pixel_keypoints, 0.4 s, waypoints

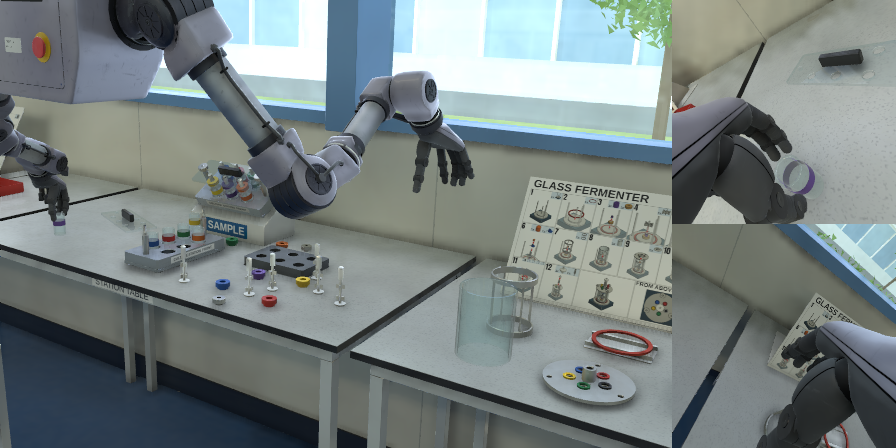R 203 -85 1511, -3 96 27, 68 -18 71, 96, tips 15 -12 123, 26 105 124, 5 106 125, -16 106 122, -40 102 103. L -804 -29 2102, -3 96 27, 0 27 -96, 46, tips 14 -16 124, 23 -77 125, 5 -77 125, -11 -40 66, -27 -38 59. Base. Camera 1425, 3 -96 -27

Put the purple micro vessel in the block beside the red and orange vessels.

R600352500t500500500i500500500m500500500r500500500l500500500 L221427501220491503227483499t500500500i500500500m500499499r500500500l500500500 B500500500
